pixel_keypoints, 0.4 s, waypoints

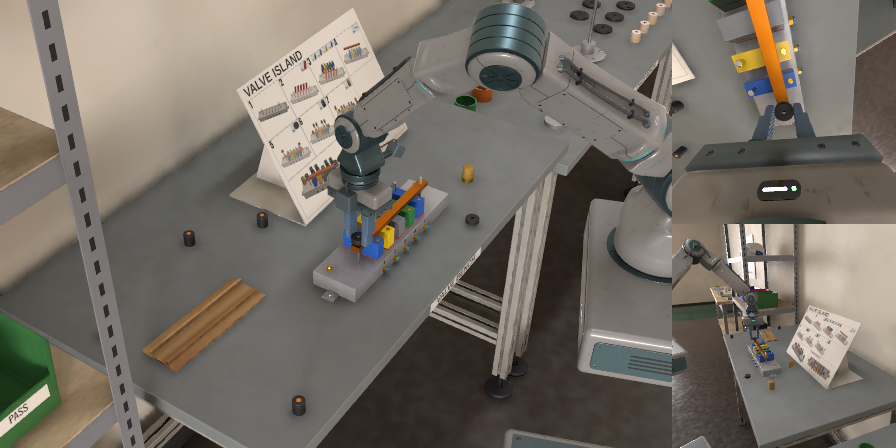R 42 19 1678, 0 78 62, 74 42 -53, 27. Base. Camera 1148, 0 -79 -62

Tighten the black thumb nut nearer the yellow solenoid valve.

R522433499508503501534525496 B500500501
